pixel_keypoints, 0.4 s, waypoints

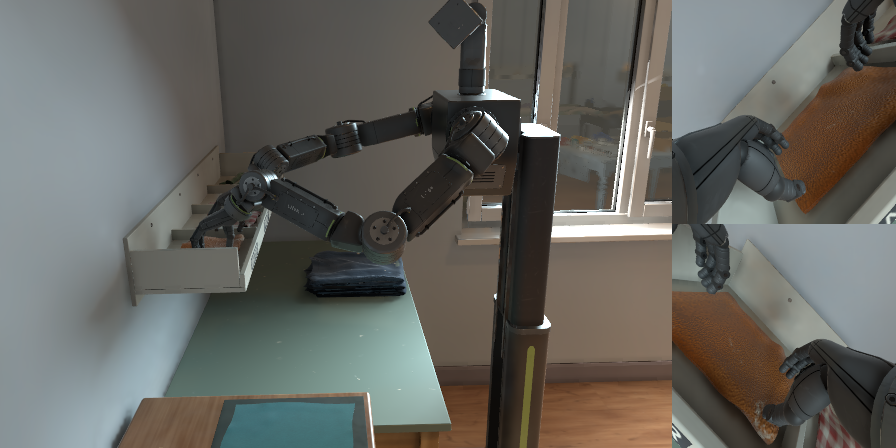R -278 8 1529, -12 95 29, -98 -6 -19, 45, tips 13 10 104, 17 68 105, 3 68 105, -11 68 102, -23 69 91. L -279 62 1360, -12 94 33, 98 16 -11, 44, tips 13 -11 105, 18 -68 105, 3 -67 105, -10 -68 102, -23 -70 92. Base. Camera 867, -2 -95 -31

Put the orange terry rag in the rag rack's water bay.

R400448504409516503387514505t500500500i500500500m500499500r500499500l500500501 L388478506399553505375548505t500501500i500500500m500501500r500500500l500500500 B500500500
